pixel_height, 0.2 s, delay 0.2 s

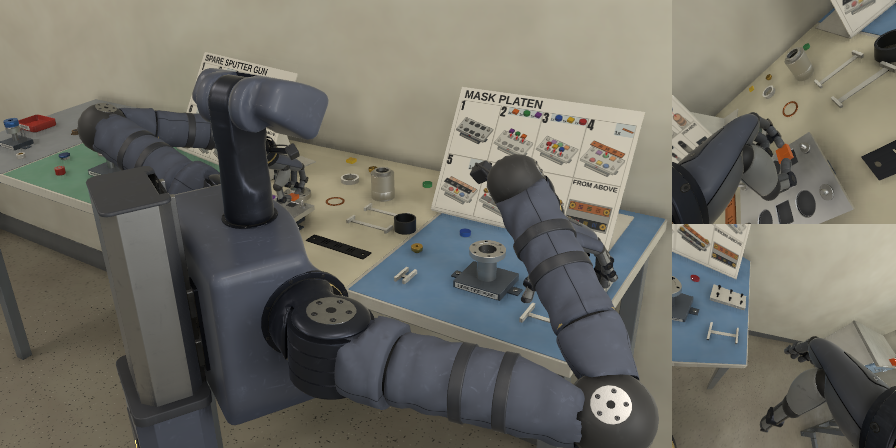R 299 589 922, 0 100 0, 91 0 42, 96, tips 15 -12 123, 21 106 124, 4 106 125, -13 107 122, -28 104 102. L -143 732 1572, 0 100 1, -58 0 -82, 9, tips 18 -30 107, 18 -63 108, 6 -45 62, -10 -42 56, -22 -42 51. Base. Camera 785, -2 45 89, 100 5 0

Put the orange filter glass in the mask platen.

R559284196 L291200050499500500491t500495497i501507497m500500500r500500501l500500500 B500500500
